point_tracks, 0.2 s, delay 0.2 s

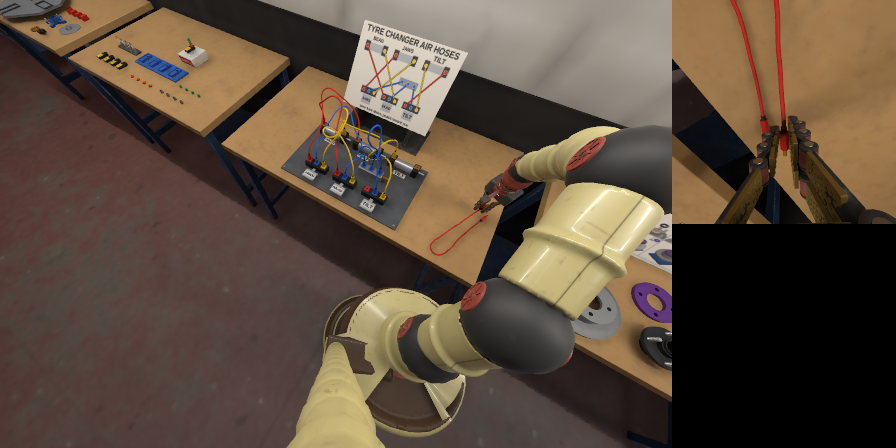R 582 -66 888, 16 32 93, -51 -78 36, 12. Base. Camera 855, 0 -42 -91
0: (497.5, 192.7, 0.776)
1: (484.7, 209.3, 0.883)
2: (478.8, 203.3, 0.894)
base: (0.000, 0.000, 0.000)

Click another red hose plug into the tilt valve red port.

0: (502.1, 188.7, 0.753)
1: (487.1, 205.3, 0.861)
2: (483.3, 201.4, 0.868)
